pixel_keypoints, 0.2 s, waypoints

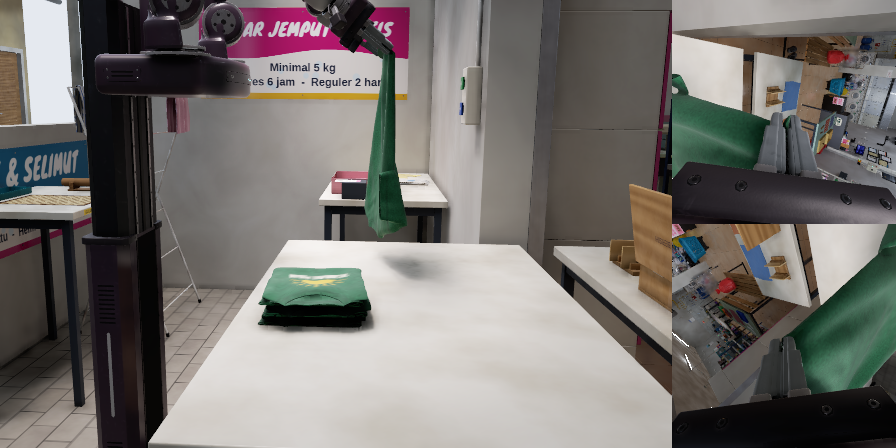R 109 -390 1384, 77 53 35, -63 71 32, 3. L 134 -456 1700, 82 55 18, 58 -77 -26, 6. Base. Camera 400, 1 -98 -18

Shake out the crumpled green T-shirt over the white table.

R507181500551230501546238499 L513206500550242501546250499 B500500500
